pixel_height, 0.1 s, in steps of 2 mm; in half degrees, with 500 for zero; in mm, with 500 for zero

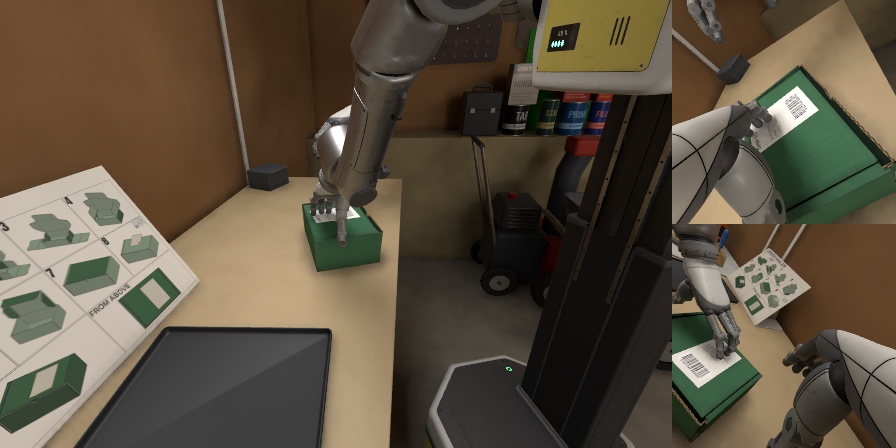R 2 220 914, -17 98 -10, -85 -20 -49, 104, tips 9 -10 133, 25 113 135, 6 112 135, -11 113 131. L -17 341 675, -3 100 -4, 28 -3 -96, 104, tips 6 39 115, 25 -143 111, 6 -144 110, -16 -142 113. Camera 1263, -2 43 90, 100 4 0

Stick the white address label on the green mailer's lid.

R339155521500500500499t500500500i500499500m500500500r500500500 L334231459496500498499t500500500i500500500m500500501r500501501
